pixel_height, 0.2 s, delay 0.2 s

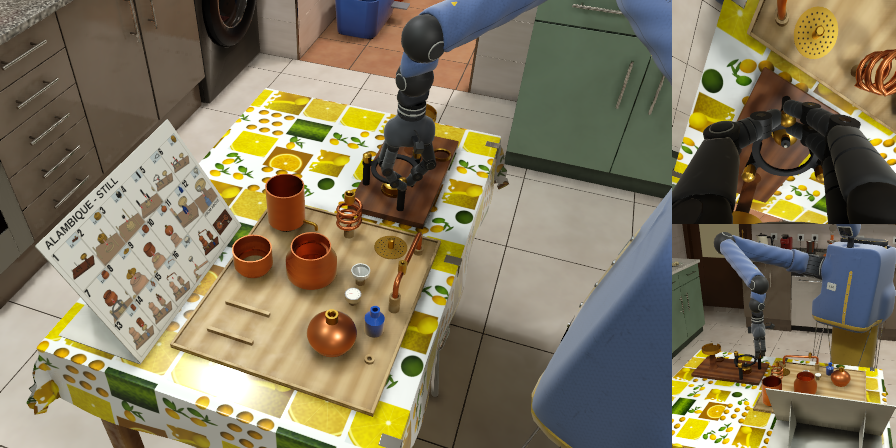R 162 937 1184, 0 100 0, -99 0 -11, 1, tips 0 -13 175, 15 8 176, -15 13 177. Base. Camera 1046, 0 67 74, 100 0 0

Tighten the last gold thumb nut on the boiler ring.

R403178110500525500499t500518491i500491495m500489495 B500500500
